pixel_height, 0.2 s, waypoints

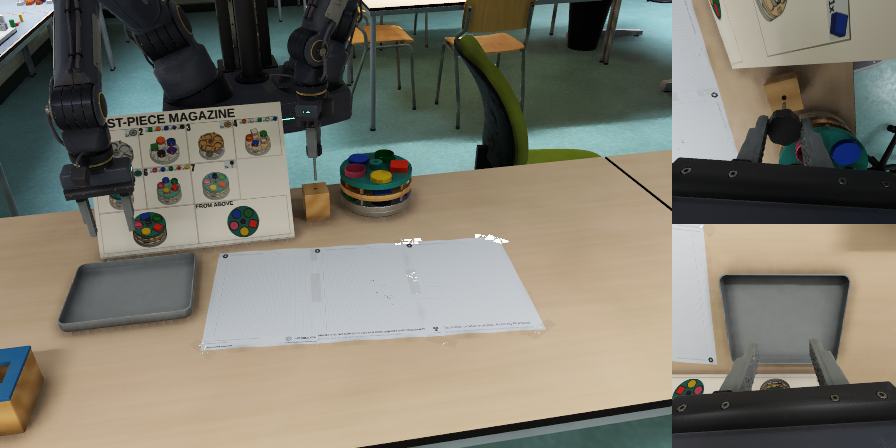R -420 550 891, 0 100 0, -97 0 -23, 55. L -65 549 1194, 0 100 0, 16 0 99, 34. Base. Camera 722, -2 53 85, 100 3 0

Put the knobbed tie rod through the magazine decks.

R111225172500500500500 L313145179500500500493 B500500500
